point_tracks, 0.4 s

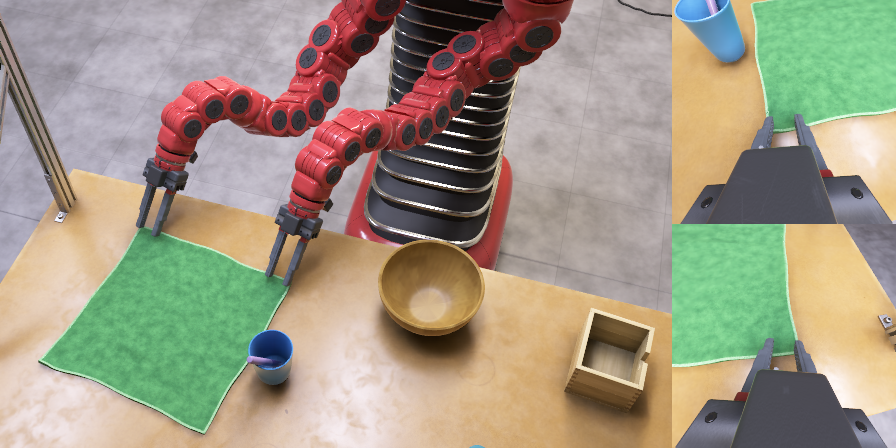R -387 4 1715, -35 89 28, -84 -43 32, 30. L -112 101 1642, -35 90 26, -85 -42 32, 30. Camera 1409, 0 -59 -81
0: (165.3, 172.2, 1.682)
1: (157.3, 230.3, 1.707)
2: (138.7, 219.8, 1.723)
10: (298.5, 219.4, 1.610)
11: (267.7, 268.5, 1.650)
12: (288.8, 279.7, 1.634)

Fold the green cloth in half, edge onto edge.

0: (165.6, 175.4, 1.688)
1: (156.0, 232.5, 1.714)
2: (140.1, 223.5, 1.728)
10: (298.1, 222.7, 1.615)
11: (268.9, 272.3, 1.654)
12: (286.5, 281.7, 1.640)
